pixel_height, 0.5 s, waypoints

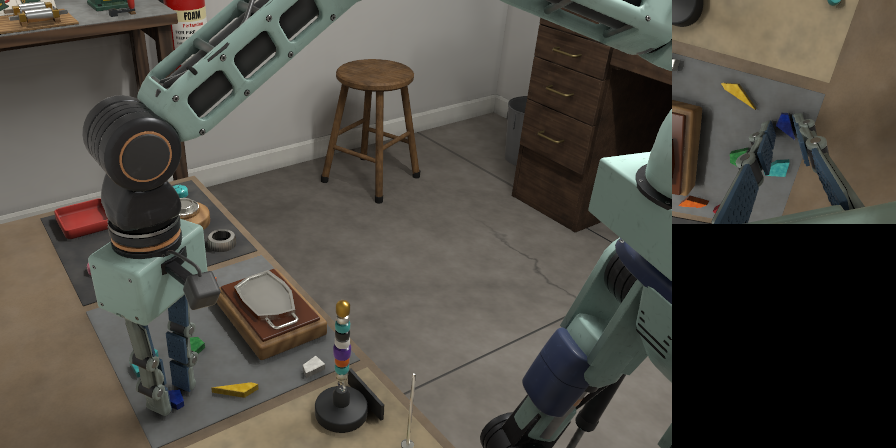R -172 523 528, 0 100 0, -47 0 -88, 28. Base. Camera 548, 0 52 85, 100 -1 0

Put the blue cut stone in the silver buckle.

R169380028500500500487 B500500500
